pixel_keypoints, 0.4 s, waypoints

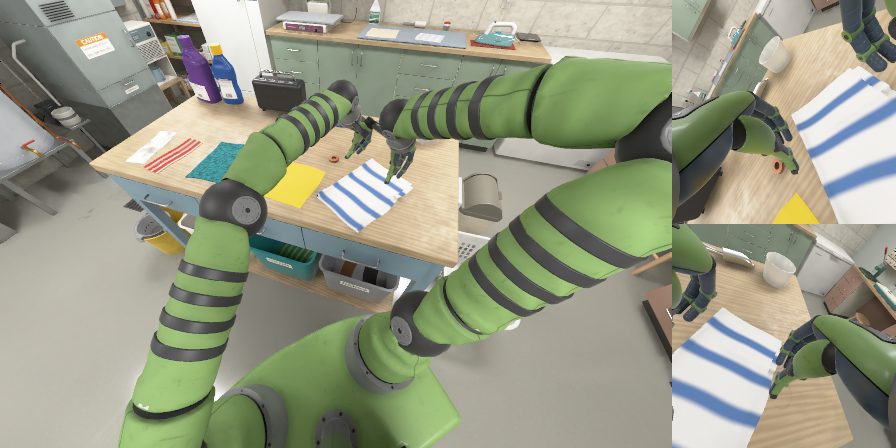R 178 -150 706, -9 59 80, 72 -51 46, 33, tips 15 17 147, 23 64 143, 6 64 144. L 58 -250 781, -20 44 88, -72 54 -43, 32, tips 15 -17 147, 23 -64 144, 6 -65 143. Camera 608, 0 -60 -80

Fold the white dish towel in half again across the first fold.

R566385522547439516559426522t500500499i500501500m500500500 L525356518508403513521392518t500500500i500500500m500500500
